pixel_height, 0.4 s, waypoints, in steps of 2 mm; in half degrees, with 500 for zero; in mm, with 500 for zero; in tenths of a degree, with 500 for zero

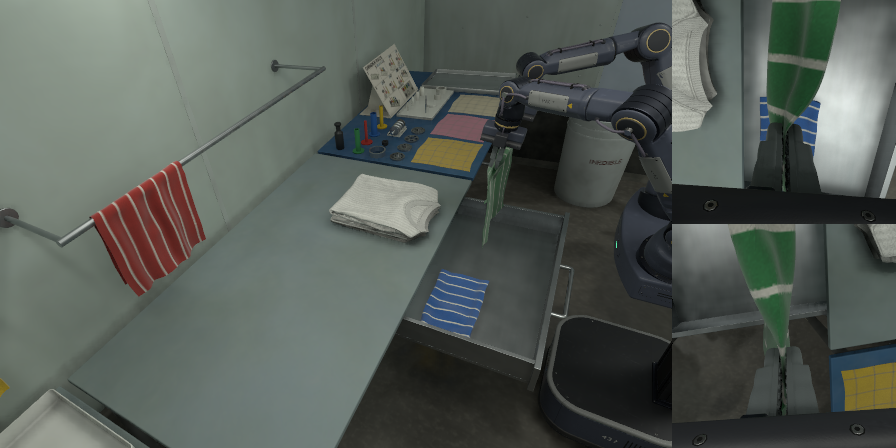R 499 659 1238, -11 99 7, -85 -13 50, 4. L 404 660 1076, -11 99 6, 86 13 -50, 3. Base. Camera 1772, -7 61 79, 99 11 0

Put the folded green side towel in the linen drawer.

R508167502501497502502 L495196502502498502502 B500500500
